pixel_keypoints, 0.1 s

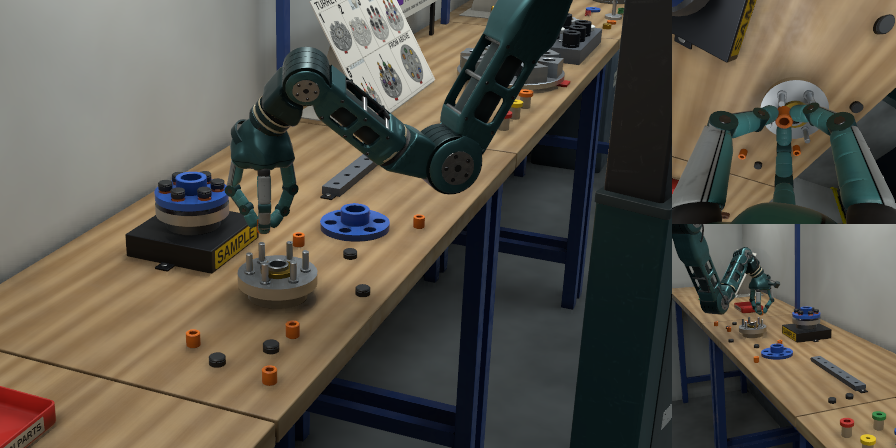R -109 -5 1681, -1 92 39, 91 17 -37, 15, tips 0 -16 151, 14 8 152, -12 7 152. Base. Camera 760, 1 -92 -39

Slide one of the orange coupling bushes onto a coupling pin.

R414395485410507484421510487t500509497i488494494m512492493 B500500500
